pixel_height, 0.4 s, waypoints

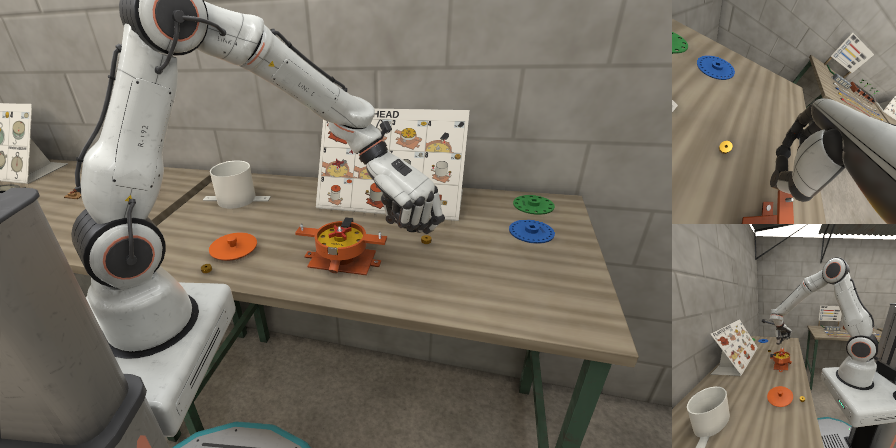R 136 534 829, 2 100 0, 80 -1 -61, 8, tips 25 46 154, 25 85 156, 9 64 89, -14 60 80, -31 60 72. Base. Camera 627, -4 52 86, 100 7 0

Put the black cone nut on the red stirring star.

R367223112500512502492t502517493i503483492m500499500r500500500l501500500 B500500500
